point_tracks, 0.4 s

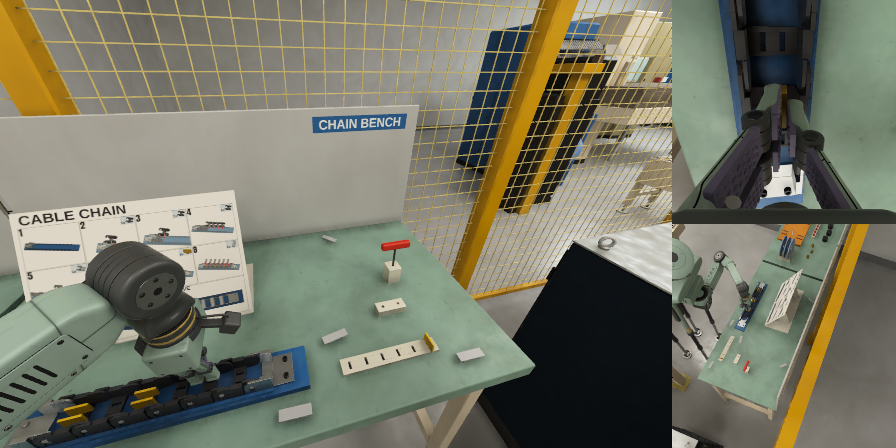R -229 254 426, -3 79 62, -25 -60 76, 3. Base. Head -20 31. Camera 502, 0 -85 -52
0: (178.2, 334.3, 0.352)
1: (202.1, 376.6, 0.417)
2: (204.3, 362.5, 0.435)
base: (0.000, 0.000, 0.000)
head: (-0.350, 0.548)

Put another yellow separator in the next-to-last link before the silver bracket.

0: (179.2, 335.9, 0.354)
1: (203.1, 376.7, 0.421)
2: (204.9, 364.6, 0.436)
